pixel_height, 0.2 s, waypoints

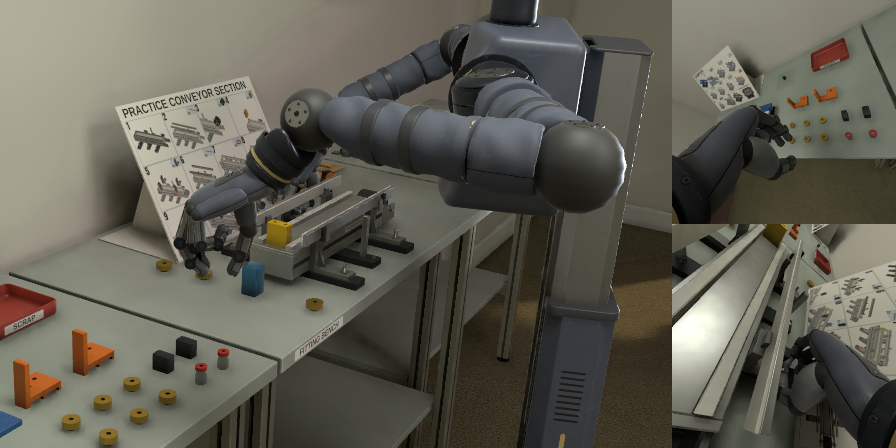R -31 663 1912, 0 100 -1, -62 0 -79, 2, tips 17 33 107, 18 58 108, 6 43 67, -10 41 60, -22 41 54. L -113 462 1127, 0 100 0, 100 0 -4, 21, tips 15 -28 125, 24 -65 125, 6 -64 125, -10 -40 66, -21 -39 60. Base. Camera 684, 2 33 94, 100 -7 0

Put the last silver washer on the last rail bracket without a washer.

R297214021500500500499i500500499m500500500r500500500l500500500 L217263222500500500499t500500500i500500500m500500500r500499499l500500500 B500500500
